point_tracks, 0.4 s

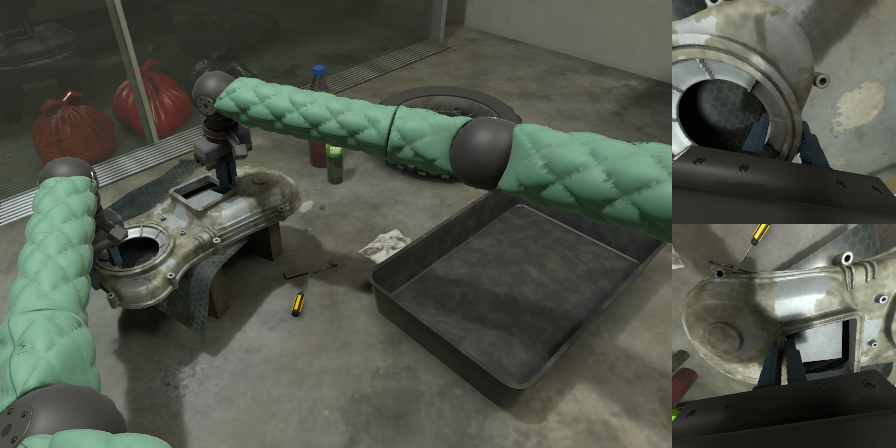R -231 -85 1088, -5 73 68, -69 47 -56, 8. L -433 98 964, 2 79 61, -68 46 -57, 38. Camera 870, -3 -78 -63
0: (221.0, 135.0, 1.007)
1: (232.0, 180.1, 1.096)
2: (221.3, 185.8, 1.080)
10: (85.2, 225.0, 0.890)
11: (90.8, 283.1, 0.947)
12: (119.6, 267.2, 0.980)

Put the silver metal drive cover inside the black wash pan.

0: (219.7, 128.7, 0.998)
1: (229.0, 175.5, 1.085)
2: (221.3, 179.4, 1.074)
10: (83.0, 219.3, 0.881)
11: (99.7, 272.2, 0.951)
12: (109.9, 266.5, 0.962)
